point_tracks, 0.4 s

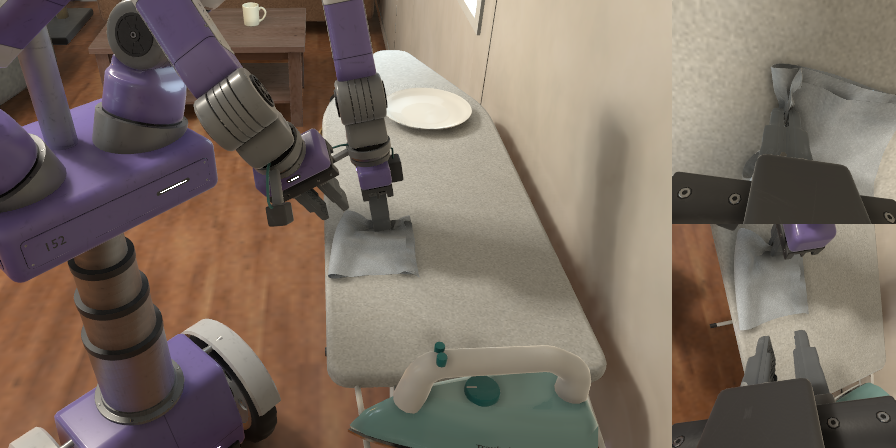R -7 -29 865, 46 43 78, 87 -41 -28, 21. L 76 -4 1063, 18 82 55, 7 54 -84, 3. Camera 1533, 0 -80 -60
0: (284.2, 157.2, 0.772)
1: (316.8, 208.3, 0.871)
2: (342.6, 195.9, 0.859)
10: (369.8, 158.2, 0.997)
11: (381.1, 224.0, 1.054)
12: (379.4, 216.8, 1.073)

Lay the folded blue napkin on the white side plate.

0: (284.8, 157.3, 0.772)
1: (317.2, 208.4, 0.871)
2: (343.0, 196.0, 0.860)
10: (373.2, 145.5, 1.000)
11: (383.5, 210.9, 1.059)
12: (382.7, 204.4, 1.076)
